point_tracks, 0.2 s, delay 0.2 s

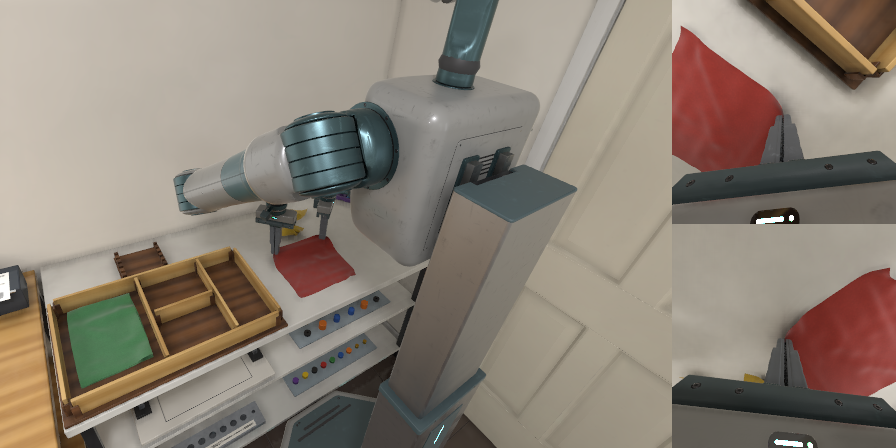R -52 43 1411, -12 82 55, -15 54 -83, 2. L -215 92 1303, -12 82 56, -98 -18 6, 2. Base. Camera 855, 12 -82 -56
0: (324.8, 207.7, 1.344)
1: (322.1, 232.6, 1.420)
2: (321.0, 235.8, 1.402)
10: (275.2, 220.9, 1.237)
11: (271.3, 248.2, 1.304)
12: (277.3, 249.4, 1.303)
base: (0.000, 0.000, 0.000)

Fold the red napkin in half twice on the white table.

0: (321.8, 205.6, 1.353)
1: (319.4, 230.5, 1.429)
2: (318.5, 233.4, 1.412)
10: (273.6, 219.7, 1.243)
11: (269.9, 247.2, 1.310)
12: (275.4, 248.2, 1.309)
